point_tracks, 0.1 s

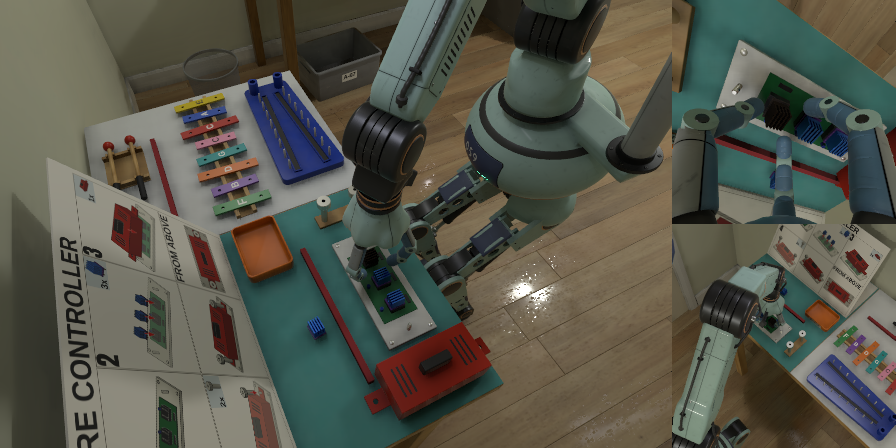R 59 55 679, 2 59 81, 42 73 -54, 46, tips 0 -31 147, 27 15 146, -27 16 147. Camera 1420, -1 -59 -81
0: (376.0, 211.3, 0.582)
1: (362.2, 241.4, 0.697)
2: (381.2, 272.8, 0.661)
3: (0.000, -0.031, 0.147)
4: (0.027, 0.015, 0.146)
5: (-0.027, 0.016, 0.147)

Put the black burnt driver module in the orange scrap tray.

0: (375.9, 212.6, 0.585)
1: (362.1, 242.4, 0.700)
2: (381.1, 273.8, 0.664)
4: (0.027, 0.016, 0.146)
